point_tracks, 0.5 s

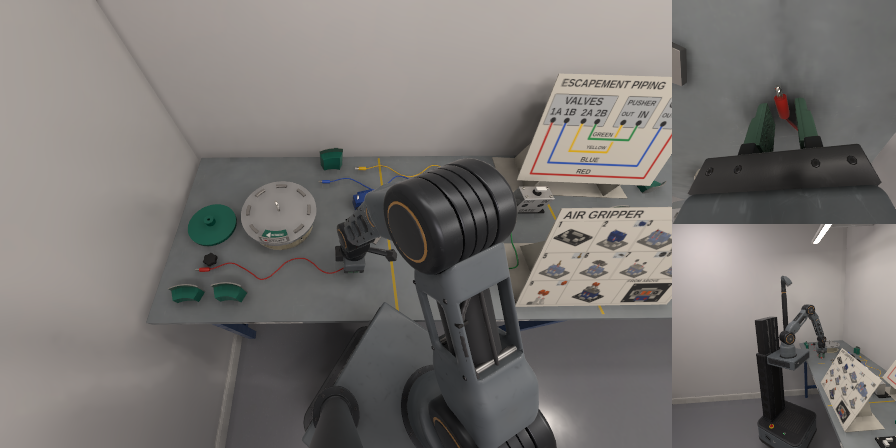R 46 116 760, 0 51 86, 4 86 -51, 28. Base. Head 35 60. Camera 734, 0 -50 -87
0: (353.0, 245.0, 0.657)
1: (350.1, 255.1, 0.772)
2: (351.2, 270.5, 0.748)
base: (0.000, 0.000, 0.000)
head: (0.612, 1.048)

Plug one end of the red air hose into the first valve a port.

0: (352.8, 246.4, 0.663)
1: (349.9, 256.1, 0.779)
2: (351.0, 271.5, 0.755)
